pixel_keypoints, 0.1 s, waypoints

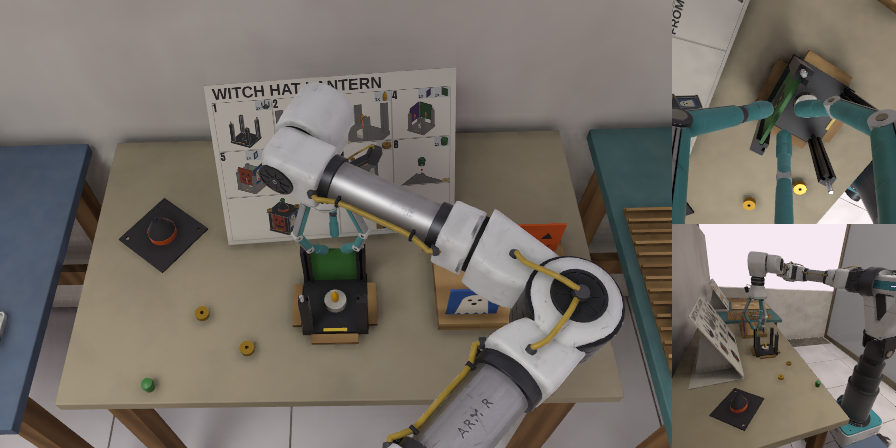R -3 30 1073, 8 54 84, 0 84 -54, 23, tips 0 -18 199, 15 9 199, -16 9 200. Base. Camera 1048, -4 -55 -83

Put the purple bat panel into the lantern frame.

R518441487521489490522527487t500500500i500499500m500500500 B500501500
